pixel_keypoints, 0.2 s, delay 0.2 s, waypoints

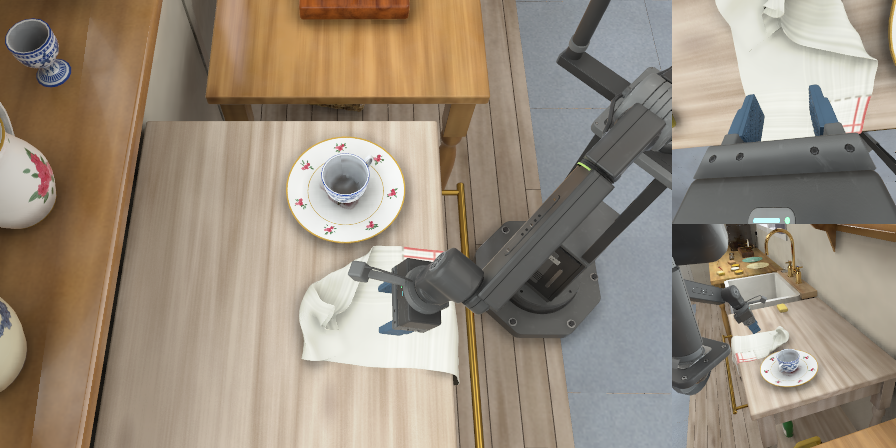R 89 134 983, -37 37 85, 2 -91 40, 57. Camera 1039, -2 -40 -92

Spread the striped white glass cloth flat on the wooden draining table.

R556585493525652496525586494
